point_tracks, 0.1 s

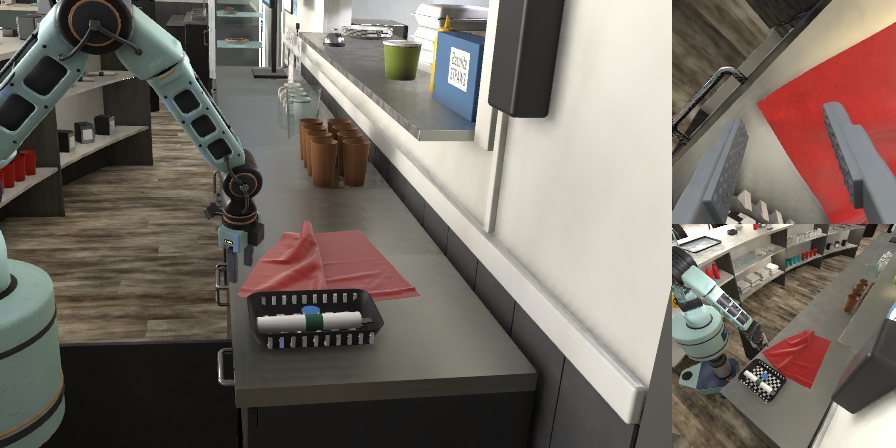R -191 97 1435, -7 81 58, 40 -51 76, 49. Camera 642, 4 -94 -34
0: (239.2, 222.5, 1.366)
1: (231.3, 280.8, 1.409)
2: (248.3, 261.5, 1.461)

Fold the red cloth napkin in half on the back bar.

0: (255.0, 201.1, 1.388)
1: (242.4, 260.1, 1.425)
2: (270.1, 246.1, 1.473)
